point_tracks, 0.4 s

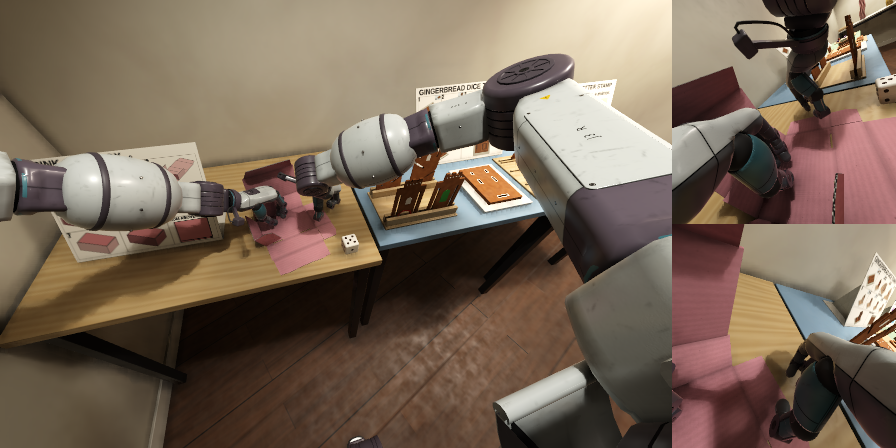R -34 -42 863, -4 71 71, 50 -60 63, 25, tips 24 27 134, 25 90 136, 8 54 93. L -198 -22 831, 21 54 82, -56 75 -35, 14, tips 22 -42 153, 30 -76 155, 6 -76 155. Base. Camera 641, 0 -65 -76
0: (326.1, 183.1, 0.778)
1: (322.0, 214.8, 0.849)
2: (328.7, 207.6, 0.877)
3: (0.024, 0.027, 0.134)
4: (0.025, 0.090, 0.136)
5: (0.008, 0.054, 0.093)
10: (259.8, 194.0, 0.733)
11: (273.1, 220.2, 0.825)
12: (279.4, 212.8, 0.837)
13: (0.022, -0.042, 0.153)
14: (0.030, -0.076, 0.155)
15: (0.006, -0.076, 0.155)
base: (0.000, 0.000, 0.000)

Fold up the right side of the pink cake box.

0: (323.5, 187.6, 0.784)
1: (319.3, 218.5, 0.856)
2: (326.6, 211.5, 0.883)
5: (0.008, 0.054, 0.094)
10: (260.8, 197.2, 0.742)
11: (272.8, 223.8, 0.833)
12: (281.1, 214.0, 0.848)
13: (0.018, -0.031, 0.155)
14: (0.030, -0.075, 0.155)
